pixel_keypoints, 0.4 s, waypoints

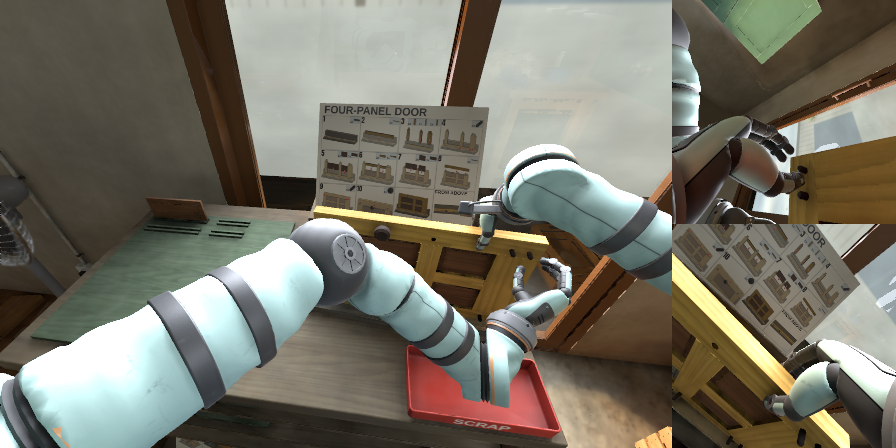R 265 27 543, 1 78 62, 25 -61 76, 17, tips 13 23 104, 20 52 106, 5 52 105. L 332 76 495, 24 -61 75, -81 30 50, 23, tips 12 -22 105, 20 -57 105, 5 -57 105. Base. Head 14 36. Camera 1459, -2 -78 -63

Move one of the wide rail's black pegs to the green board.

R663436500642526511640515491t502518494i499491497m500492497 L713638538682553524701548540t500491500i500507500m500508500 B500499500
